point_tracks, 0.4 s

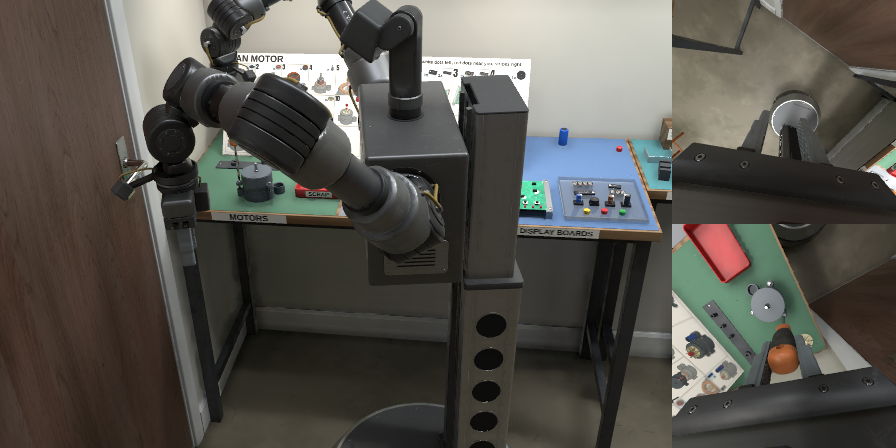R -263 -260 1895, 5 85 52, -43 49 -76, 31. L -241 43 1236, 5 86 52, -13 -51 85, 39. Base. Camera 962, -4 -86 -51
0: (224.4, 74.2, 1.833)
1: (235.8, 115.9, 1.914)
2: (224.9, 123.7, 1.875)
10: (176.8, 184.4, 1.174)
11: (188.7, 239.5, 1.261)
12: (187.5, 258.8, 1.210)
base: (0.000, 0.000, 0.000)

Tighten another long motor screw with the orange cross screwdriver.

0: (224.3, 75.7, 1.834)
1: (234.8, 118.1, 1.912)
2: (225.8, 124.4, 1.880)
10: (176.9, 184.2, 1.174)
11: (188.7, 239.3, 1.261)
12: (187.6, 258.6, 1.211)
